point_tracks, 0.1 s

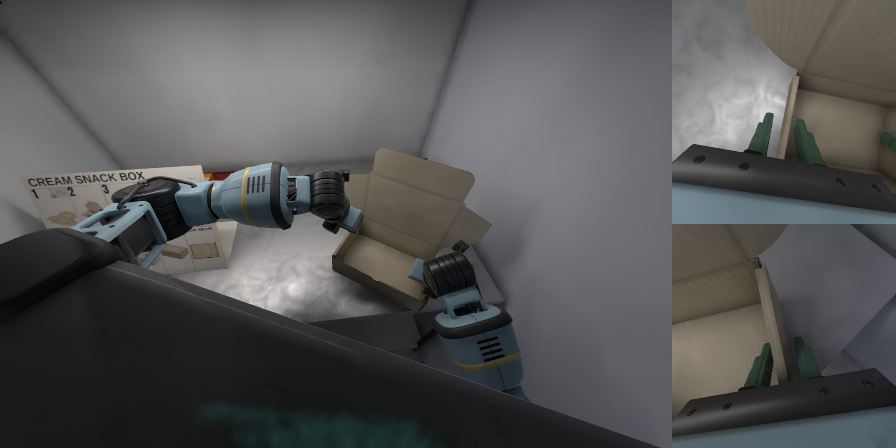R 253 156 613, 21 30 93, 87 38 -32, 30. L 23 3 622, 20 29 94, 86 41 -31, 30. Base. Head 18 50. Camera 603, 0 -64 -76
0: (436.8, 276.4, 0.501)
1: (418.3, 275.8, 0.621)
2: (436.7, 284.2, 0.605)
10: (334.9, 209.3, 0.509)
11: (351.4, 227.9, 0.614)
12: (335.7, 220.6, 0.630)
base: (0.000, 0.000, 0.000)
head: (0.313, 0.871)

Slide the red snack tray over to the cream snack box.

0: (436.6, 276.5, 0.502)
1: (418.2, 275.9, 0.622)
2: (436.6, 284.3, 0.606)
10: (326.2, 196.7, 0.519)
11: (339.3, 221.1, 0.623)
12: (324.9, 212.2, 0.637)
head: (0.311, 0.871)
